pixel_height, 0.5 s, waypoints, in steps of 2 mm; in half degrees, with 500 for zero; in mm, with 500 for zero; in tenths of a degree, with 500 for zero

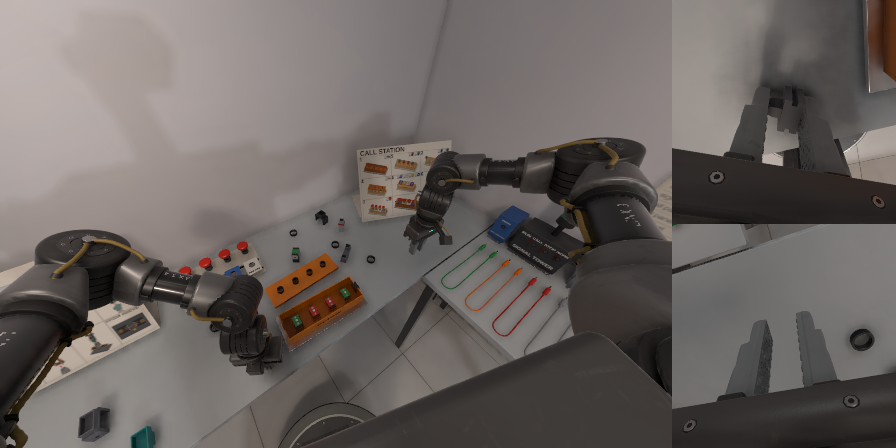R 260 585 469, 0 100 0, -85 0 -52, 21. L -184 689 167, 0 100 0, 100 0 8, 23. Base. Camera 1457, 0 71 70, 100 0 0

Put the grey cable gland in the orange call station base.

R415247436 L263347422500491500477 B500500500
